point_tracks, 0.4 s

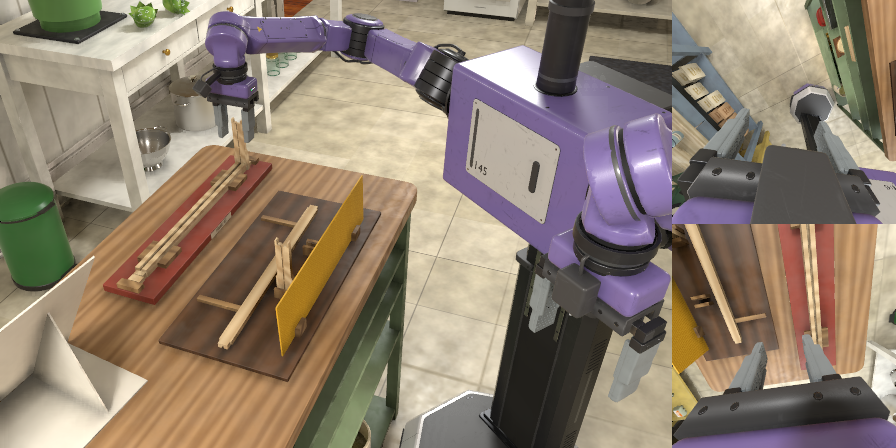R -212 -194 1405, -1 82 57, -93 -21 29, 51. L 243 124 655, 2 80 60, -51 -51 69, 94. Base. Camera 899, -2 -80 -60
0: (230.2, 78.2, 1.336)
1: (249.9, 134.5, 1.395)
2: (220.4, 128.8, 1.415)
10: (608.6, 255.1, 0.583)
11: (538.7, 313.8, 0.694)
12: (627.6, 387.9, 0.615)
base: (0.000, 0.000, 0.000)

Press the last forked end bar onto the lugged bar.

0: (243.7, 104.5, 1.263)
1: (260.8, 166.1, 1.308)
2: (229.1, 159.9, 1.329)
10: (608.9, 255.2, 0.583)
11: (538.9, 313.9, 0.694)
12: (627.8, 388.1, 0.615)
